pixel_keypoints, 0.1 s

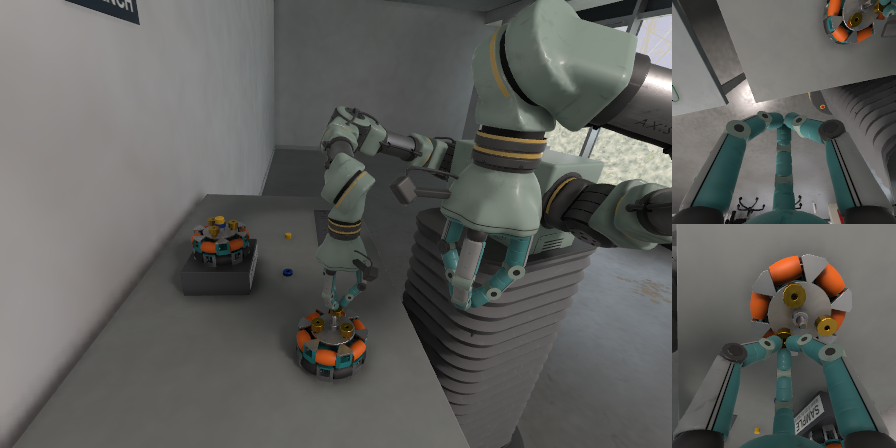R 3 153 645, -8 91 41, -100 -6 -5, 6, tips 0 -11 146, 10 6 147, -10 6 146. L 149 80 368, -7 91 40, -40 -39 83, 3, tips 0 10 147, 8 -5 146, -8 -5 147. Base. Camera 513, 7 -91 -41

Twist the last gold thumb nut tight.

R505534502504610510497615493t500500500i500500500m500500500 L656454500620592505638613495t500500501i500500500m500500500 B500500500
